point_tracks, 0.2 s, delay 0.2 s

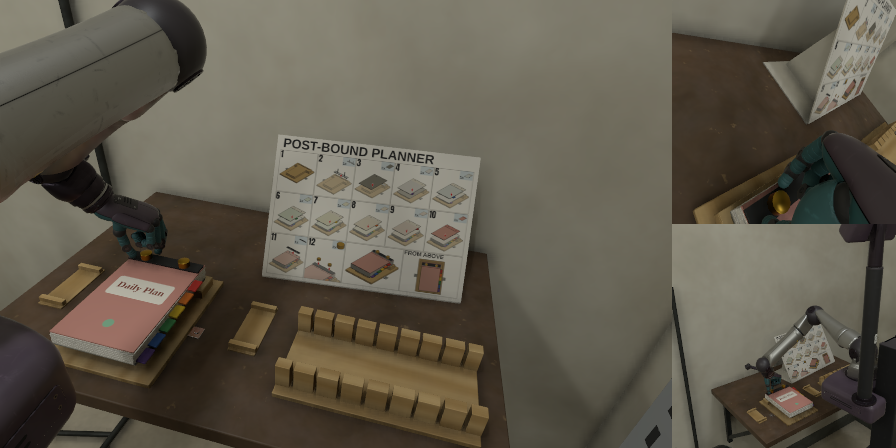R -371 51 828, -8 84 54, 94 -13 33, 17, tips 15 24 125, 16 69 125, 6 44 74, -10 41 66, -22 39 60. Base. Camera 592, 7 -84 -53
0: (133.7, 195.4, 0.764)
1: (134.2, 250.7, 0.822)
2: (155.0, 247.9, 0.834)
3: (0.015, 0.024, 0.125)
4: (0.016, 0.069, 0.125)
5: (0.006, 0.044, 0.074)
6: (-0.010, 0.041, 0.066)
7: (-0.022, 0.039, 0.060)
base: (0.000, 0.000, 0.000)

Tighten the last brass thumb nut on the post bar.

0: (132.8, 196.1, 0.761)
1: (138.5, 255.7, 0.810)
2: (148.8, 244.6, 0.842)
3: (0.016, 0.023, 0.125)
4: (0.016, 0.070, 0.125)
7: (-0.021, 0.040, 0.059)
